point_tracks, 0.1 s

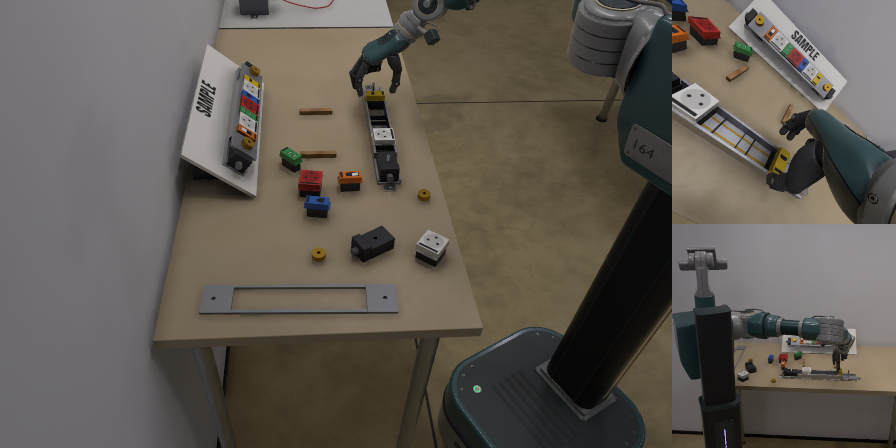R 95 -320 1288, -4 71 70, -99 5 -12, 62, tips 15 7 124, 24 85 125, 6 84 125, -10 40 61, -22 40 55. Base. Camera 744, 2 -71 -70
0: (380.3, 39.7, 1.203)
1: (392.1, 87.3, 1.293)
2: (358.0, 88.2, 1.283)
3: (0.015, 0.007, 0.124)
4: (0.024, 0.085, 0.125)
5: (0.006, 0.084, 0.125)
6: (-0.010, 0.040, 0.061)
7: (-0.022, 0.040, 0.055)
base: (0.000, 0.000, 0.000)

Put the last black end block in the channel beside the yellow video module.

0: (380.8, 44.2, 1.166)
1: (391.6, 91.3, 1.260)
2: (359.1, 95.8, 1.240)
3: (0.015, 0.009, 0.124)
4: (0.024, 0.084, 0.125)
6: (-0.010, 0.041, 0.064)
7: (-0.021, 0.040, 0.057)
